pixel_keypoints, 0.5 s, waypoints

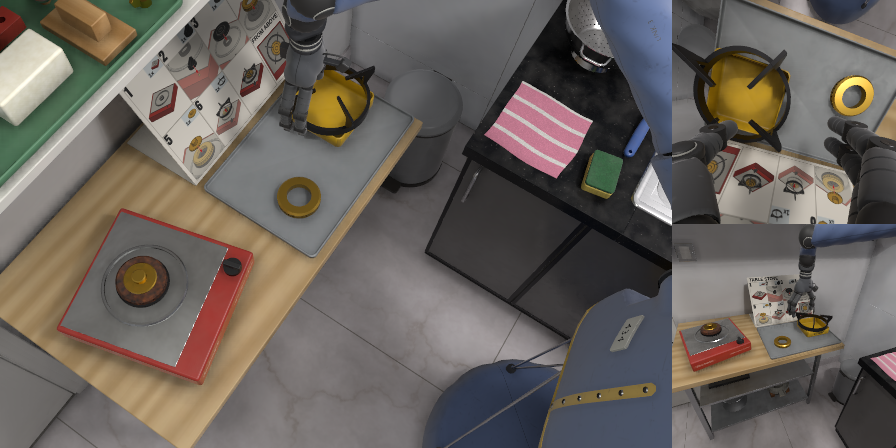R -61 -257 1329, -4 40 92, -33 86 -39, 118, tips 0 -73 177, 15 67 178, -15 67 178. Base. Camera 1262, 4 -40 -91

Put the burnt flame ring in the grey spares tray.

R423321461439334463415412465t500505500i500495500m500495500 B499500500
